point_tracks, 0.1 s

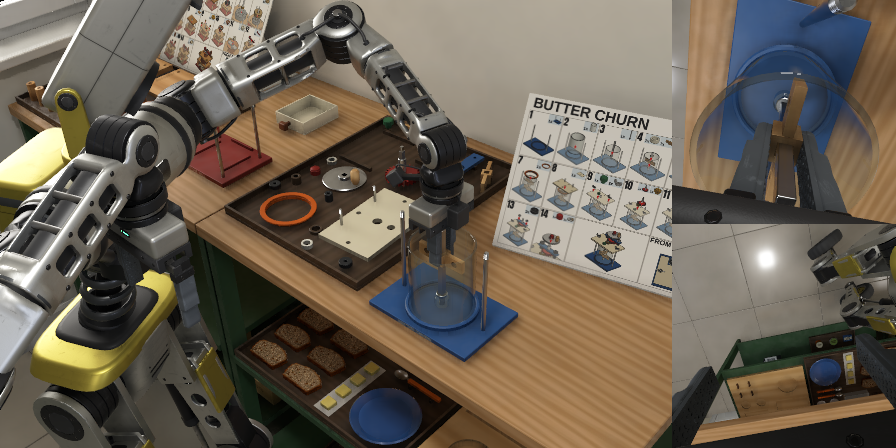R -213 86 978, 7 81 58, -71 -37 60, 110. L 179 51 1357, 7 81 58, 72 -44 54, 21. Base. Camera 970, -7 -81 -58
0: (139.5, 212.5, 0.909)
1: (192.2, 316.4, 0.939)
2: (130.7, 271.7, 1.017)
10: (440.7, 193.9, 1.288)
11: (448.2, 247.4, 1.368)
12: (432.5, 258.7, 1.346)
base: (0.000, 0.000, 0.000)

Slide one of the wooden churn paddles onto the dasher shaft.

0: (139.4, 212.6, 0.909)
1: (192.2, 316.4, 0.939)
2: (130.7, 271.7, 1.017)
10: (439.8, 196.3, 1.291)
11: (443.5, 252.3, 1.366)
12: (435.7, 258.0, 1.355)
